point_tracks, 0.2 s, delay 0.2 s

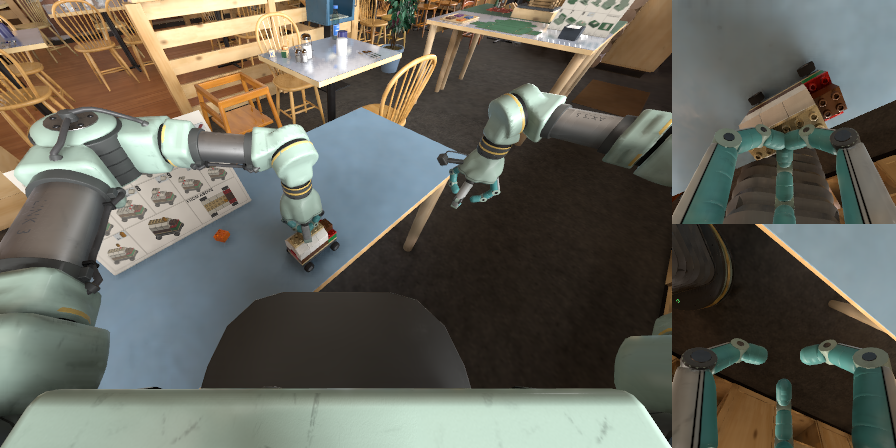R 344 -69 617, 0 62 79, 69 -57 45, 40, tips 0 -28 133, 24 14 133, -25 14 133. L -77 22 576, 0 62 79, 72 -55 43, 0, tips 0 7 132, 5 -2 132, -6 -2 132. Base. Head 0 52. Camera 1292, 0 -62 -79
0: (482.5, 161.9, 0.523)
1: (455.1, 204.0, 0.603)
2: (464.6, 192.5, 0.631)
3: (0.000, -0.028, 0.133)
4: (0.024, 0.014, 0.133)
5: (-0.025, 0.014, 0.133)
10: (298.8, 198.9, 0.482)
11: (308.0, 229.5, 0.580)
12: (301.9, 233.9, 0.572)
13: (0.000, 0.007, 0.132)
14: (0.005, -0.002, 0.132)
15: (-0.006, -0.002, 0.132)
base: (0.000, 0.000, 0.000)
head: (-0.001, 0.901)

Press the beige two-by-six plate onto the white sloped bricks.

0: (482.4, 161.9, 0.523)
1: (455.0, 204.0, 0.604)
2: (464.6, 192.5, 0.631)
5: (-0.024, 0.014, 0.133)
10: (298.3, 199.6, 0.482)
11: (307.5, 230.1, 0.581)
12: (301.5, 234.5, 0.572)
13: (0.000, -0.003, 0.125)
14: (-0.009, 0.005, 0.122)
15: (0.008, 0.004, 0.122)
head: (0.002, 0.900)
